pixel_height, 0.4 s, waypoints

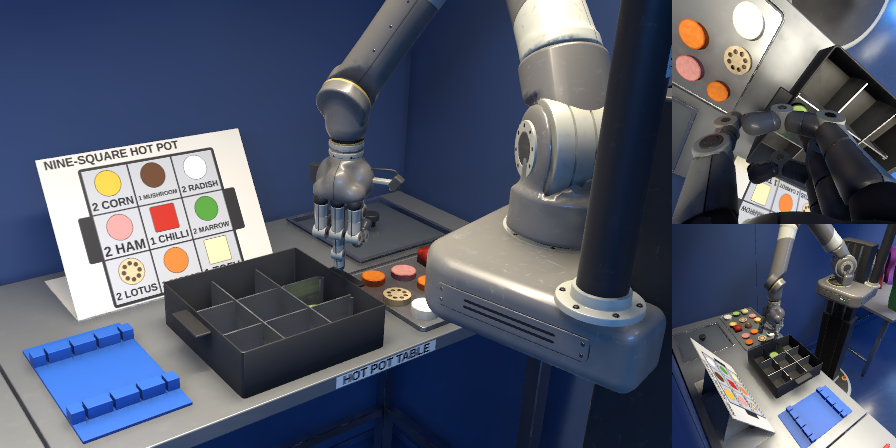R 30 583 1292, 1 100 2, -37 3 -93, 70, tips 0 -71 184, 30 -26 125, 0 22 191, -30 -26 125. Base. Camera 725, 1 38 92, 100 -3 0

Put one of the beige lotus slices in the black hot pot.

R404228139498557501502t500496498i500500501m500500500r500500499
